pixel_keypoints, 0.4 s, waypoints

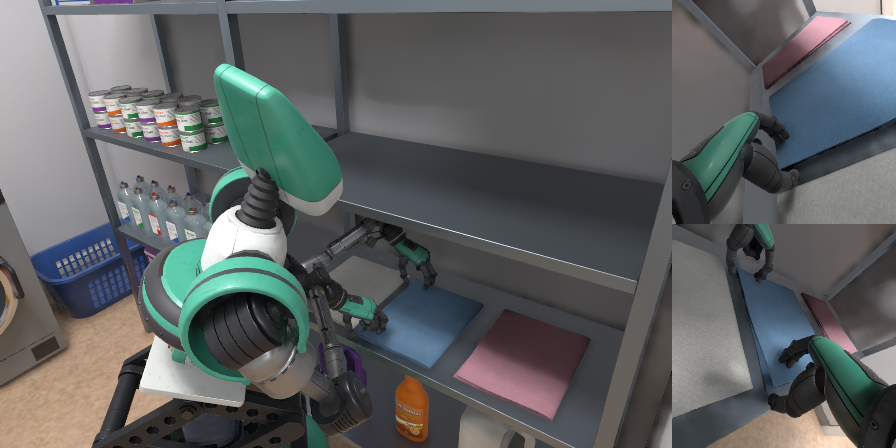R 78 281 1278, 15 87 48, 98 -20 5, 50, tips 15 14 124, 24 79 125, 6 79 125, -10 40 67, -21 39 60. L 241 175 1453, 15 89 43, -82 -13 56, 50, tips 15 -14 124, 24 -79 125, 6 -79 125, -10 -40 66, -22 -39 59. Camera 872, -7 -88 -47

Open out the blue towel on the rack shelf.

R522605502517663502540655501t500502500i500500500m500499500r500500500l500500500 L576535501570585500589591503t500498500i500501500m500501500r500500500l500500500
